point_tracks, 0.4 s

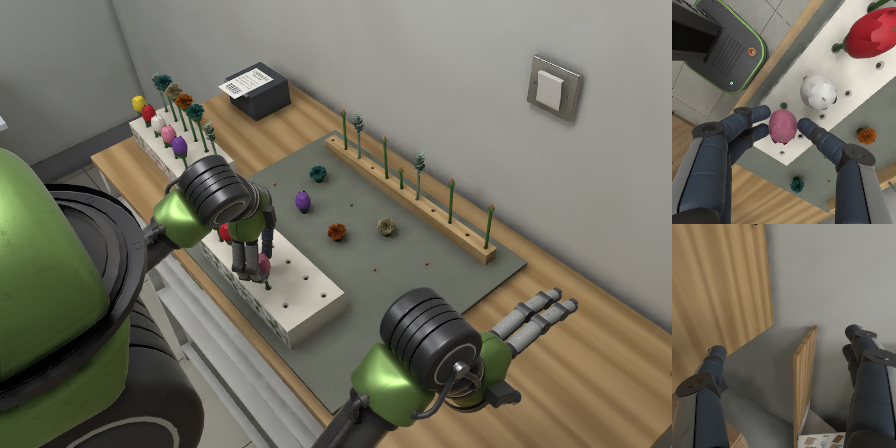R 242 155 775, 77 -7 64, 27 -87 -41, 126, tips 0 -75 146, 12 74 147, -12 74 147. L -124 64 1054, 8 71 70, 28 -69 66, 30, tips 0 24 145, 12 -23 146, -12 -23 147. Base. Camera 909, -8 -71 -70
0: (471.4, 371.4, 0.698)
1: (510.7, 395.8, 0.805)
2: (557.9, 301.1, 0.745)
3: (0.000, -0.075, 0.146)
4: (0.012, 0.074, 0.147)
5: (-0.012, 0.074, 0.147)
10: (247.3, 209.7, 0.970)
11: (265.5, 251.0, 1.070)
12: (254.7, 272.9, 1.038)
13: (0.000, 0.024, 0.145)
14: (0.012, -0.023, 0.146)
15: (-0.012, -0.023, 0.147)
base: (0.000, 0.000, 0.000)

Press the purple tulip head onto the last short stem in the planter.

0: (471.3, 371.4, 0.698)
1: (510.7, 395.8, 0.805)
2: (557.8, 301.1, 0.745)
10: (247.4, 209.9, 0.970)
11: (267.0, 248.2, 1.075)
12: (253.4, 276.1, 1.033)
13: (0.000, 0.031, 0.145)
14: (0.012, -0.030, 0.146)
15: (-0.012, -0.030, 0.147)
